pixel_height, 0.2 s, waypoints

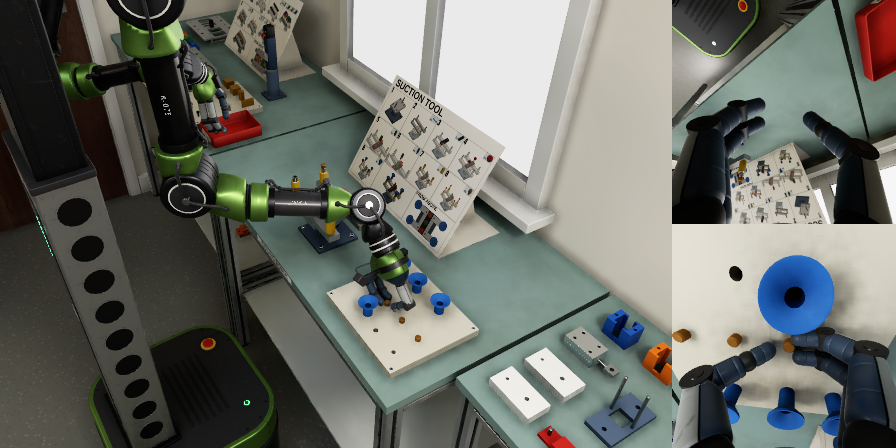R 110 952 890, 5 100 -6, -62 7 78, 15, tips 0 -17 129, 12 15 130, -12 15 130. L -301 782 1388, 24 96 10, 16 -14 98, 42, tips 0 30 145, 12 -29 146, -12 -29 146. Base. Camera 970, 0 63 78, 100 1 0

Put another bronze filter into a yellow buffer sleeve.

R387307014500500500503t500500500i500502502m500502502 L221120188500500500501t500500500i500501500m500501500 B500500500
